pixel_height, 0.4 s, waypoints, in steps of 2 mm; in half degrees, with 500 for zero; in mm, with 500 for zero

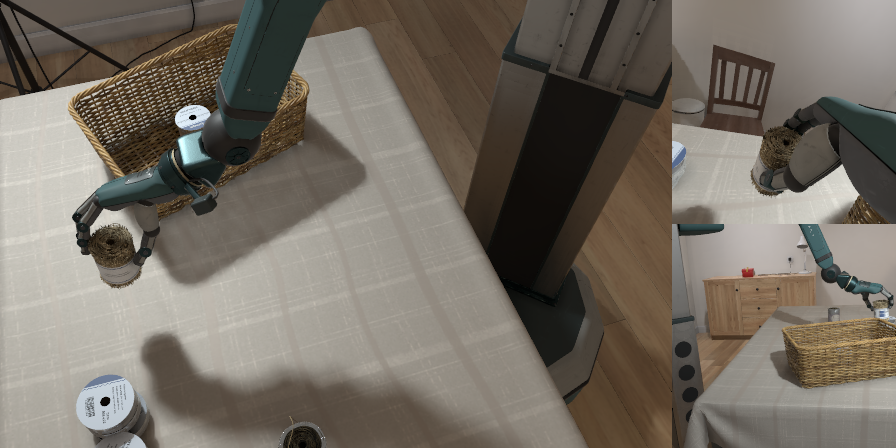R -308 753 496, -31 85 -42, -95 -29 13, 54, tips 15 14 125, 22 83 125, 4 83 125. Camera 1648, 0 81 58, 100 0 0

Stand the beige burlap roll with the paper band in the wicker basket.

R109230464500502499485t501520497i499487499m500494499
